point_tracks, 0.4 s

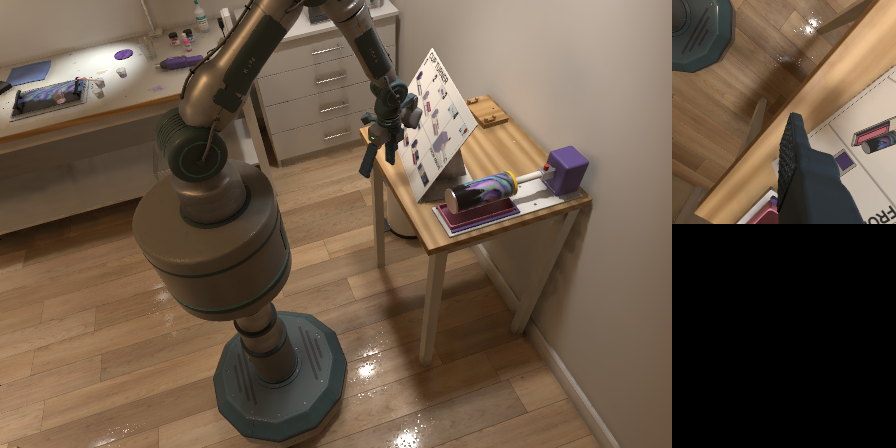R 156 -189 1318, 9 62 78, 76 -55 35, 88. Base. Camera 1843, -10 -65 -75
0: (387.7, 127.7, 1.224)
1: (374.4, 168.7, 1.299)
2: (400.5, 150.4, 1.337)
base: (0.000, 0.000, 0.000)

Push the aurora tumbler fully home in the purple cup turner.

0: (385.0, 122.7, 1.266)
1: (376.9, 165.3, 1.332)
2: (393.5, 143.5, 1.386)
